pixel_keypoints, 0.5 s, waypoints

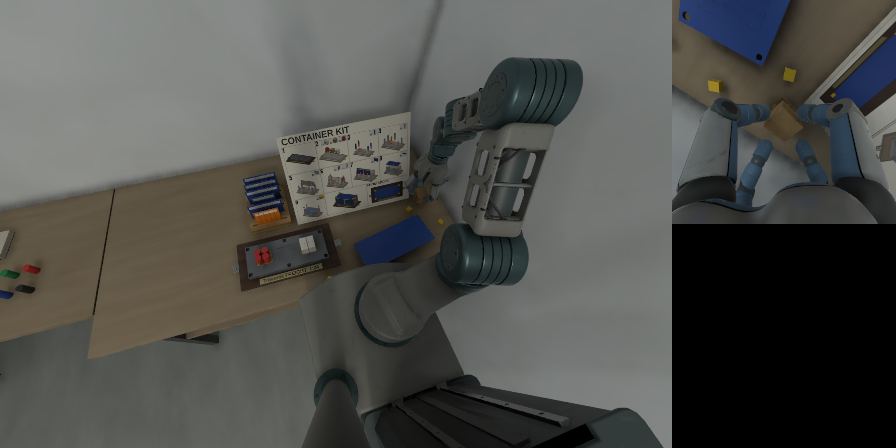R 309 -123 887, 5 46 88, -16 -87 46, 55, tips 0 -37 158, 37 0 158, 0 37 157, -37 0 158. Base. Head -17 62. Camera 785, 0 -47 -88

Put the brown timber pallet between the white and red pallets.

R594419524588466519580437523t500500500i500500500m500500500r500500500 B500500500
